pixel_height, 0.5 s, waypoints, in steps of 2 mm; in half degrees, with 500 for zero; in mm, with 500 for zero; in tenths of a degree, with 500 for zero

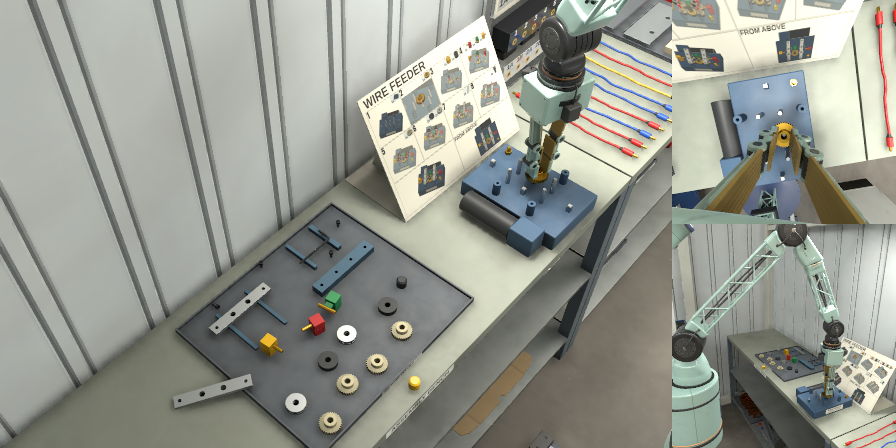R 415 1214 1210, 0 100 0, 88 0 47, 23. Base. Camera 2099, -2 76 65, 100 3 0

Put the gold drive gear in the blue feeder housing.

R536170431500500500477 B500500500
